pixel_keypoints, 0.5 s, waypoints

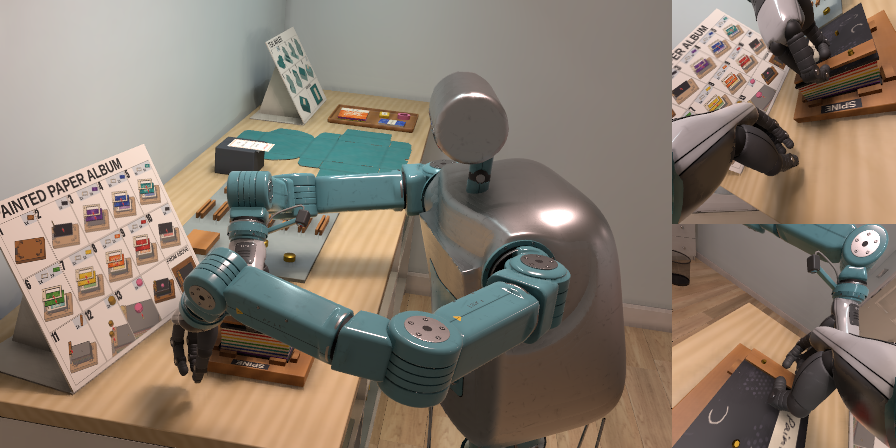R -126 164 1359, 10 94 33, -18 34 -92, 8, tips 18 30 106, 18 63 108, 6 44 64. L -212 217 1267, -9 93 36, 50 35 -79, 10, tips 15 -34 125, 21 -59 125, 4 -59 125. Base. Camera 717, 9 -93 -35

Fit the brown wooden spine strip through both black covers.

R411547500423644502419657498t500499500i500501500m500500500 L361607500363723499354706501t500501500i500500500m500500500
